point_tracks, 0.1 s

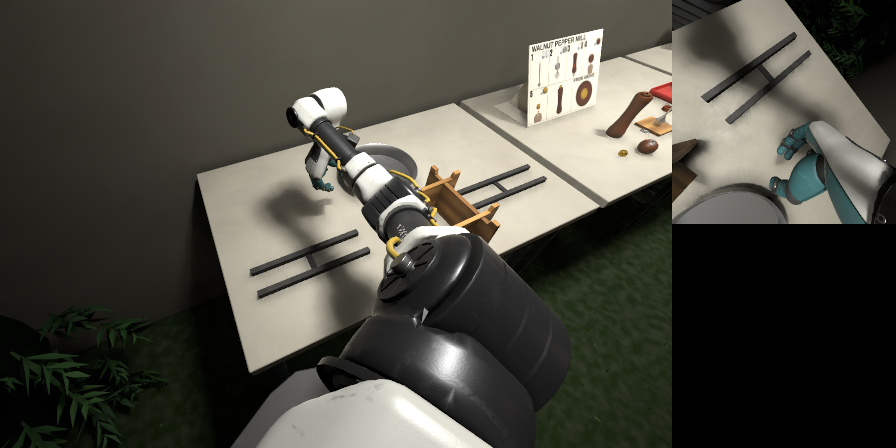R -3 -125 851, 42 30 86, -70 70 9, 32, tips 15 23 125, 23 70 125, 6 70 126, -10 40 66, -22 39 59. Base. Head -55 50. Camera 702, 0 -64 -77
0: (313.7, 158.4, 0.749)
1: (340.4, 172.4, 0.849)
2: (327.5, 185.6, 0.854)
3: (0.015, 0.023, 0.125)
4: (0.023, 0.070, 0.125)
5: (0.006, 0.070, 0.126)
6: (-0.010, 0.040, 0.066)
7: (-0.022, 0.039, 0.059)
base: (0.000, 0.000, 0.000)
head: (-0.961, 0.874)

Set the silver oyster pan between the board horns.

0: (322.5, 163.4, 0.755)
1: (347.3, 172.8, 0.858)
2: (336.0, 187.2, 0.863)
3: (0.015, 0.023, 0.124)
4: (0.023, 0.071, 0.125)
7: (-0.021, 0.039, 0.059)
